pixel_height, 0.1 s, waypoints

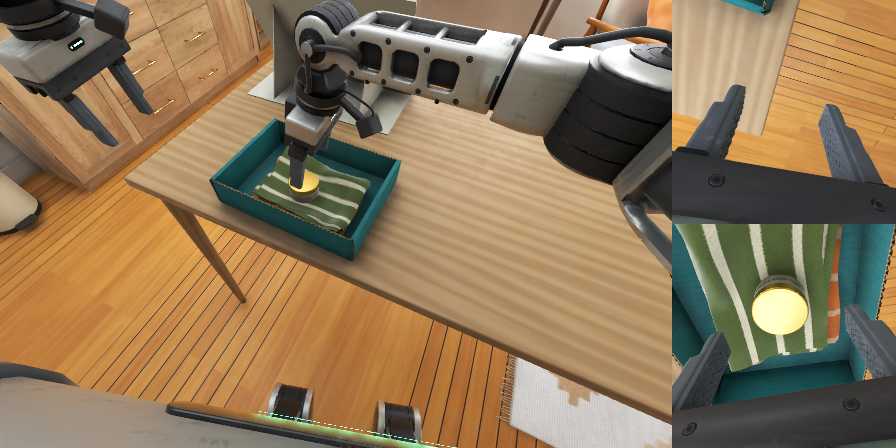R -45 352 385, -17 98 8, -39 0 -92, 91. L -296 249 356, 3 100 8, -39 9 -92, 60. Base. Head 9 54. Camera 461, 0 81 58, 100 0 0

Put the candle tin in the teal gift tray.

R314155128500500501500 L124119212501500499501 B500500500
